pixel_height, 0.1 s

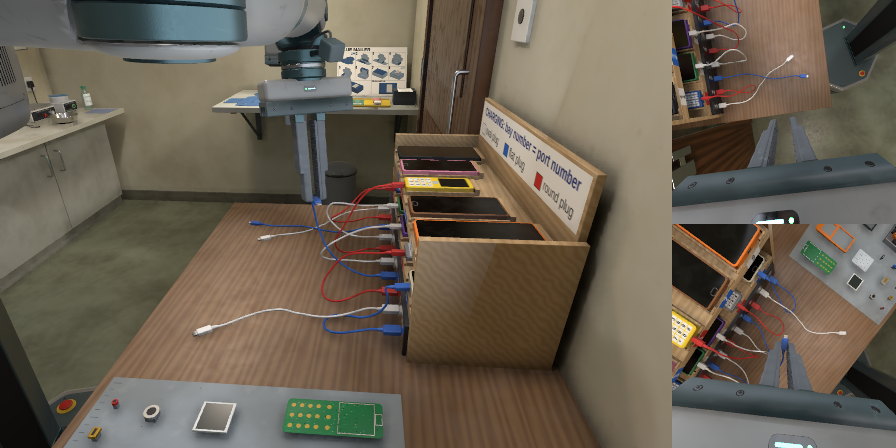R -35 239 585, 6 98 -16, -92 0 -38, 11. L -92 207 945, -2 98 -21, -100 0 8, 24. Camera 416, 0 45 89, 100 0 0

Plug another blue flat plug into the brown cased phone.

R324192177500475499489 L295119209
